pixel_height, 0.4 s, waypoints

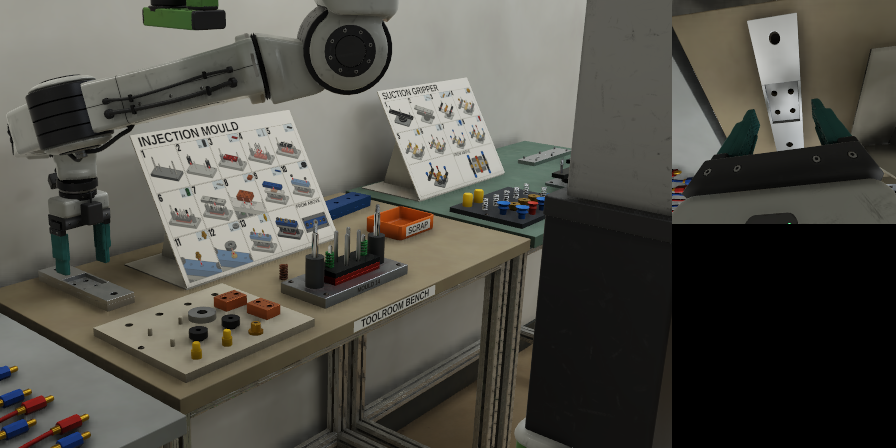R -443 512 1401, 0 100 0, 60 0 80, 74. Base. Camera 570, 1 30 96, 100 -2 0

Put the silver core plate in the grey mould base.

R084278023501506500500
